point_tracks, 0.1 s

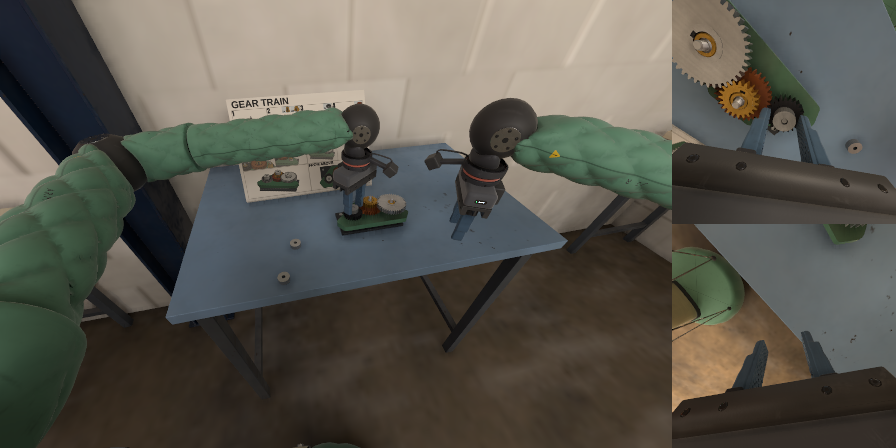R 259 4 528, 0 73 68, 26 -66 71, 44. L 47 -49 654, 0 74 68, -68 50 -54, 35. Camera 484, 0 -73 -68
0: (478.0, 176.9, 0.446)
1: (457.2, 235.3, 0.505)
2: (454.7, 215.5, 0.550)
10: (355.2, 164.1, 0.573)
11: (345.9, 209.5, 0.639)
12: (359.2, 200.0, 0.669)

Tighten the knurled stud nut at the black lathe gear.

0: (477.7, 176.8, 0.446)
1: (457.1, 235.3, 0.505)
2: (454.6, 215.5, 0.550)
10: (355.1, 164.2, 0.573)
11: (350.3, 211.1, 0.635)
12: (354.8, 198.7, 0.674)
